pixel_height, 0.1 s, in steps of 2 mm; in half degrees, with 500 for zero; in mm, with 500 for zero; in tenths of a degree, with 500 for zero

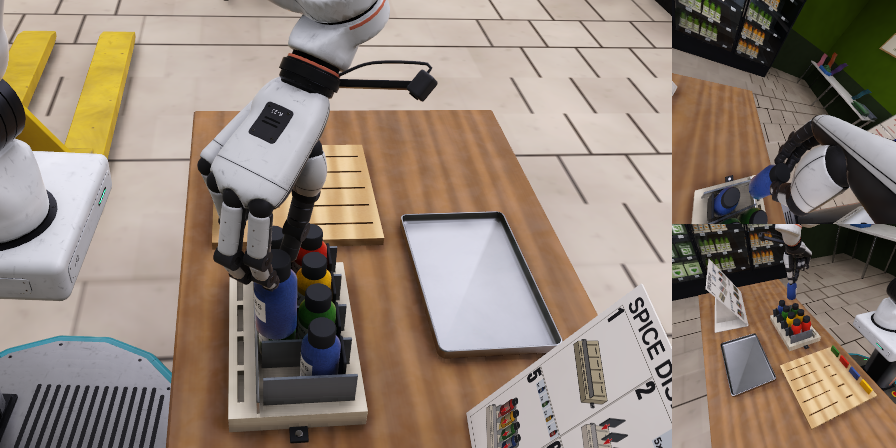R -34 545 571, 1 100 -1, -58 -1 -81, 25, tips 21 44 176, 33 91 178, 9 90 178, -14 61 79, -31 59 72. Base. Camera 1644, 4 65 76, 100 -6 0

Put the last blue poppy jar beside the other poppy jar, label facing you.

R273274537500501501485t502524492i498488497m499488495r499500500l501500500 B500500500
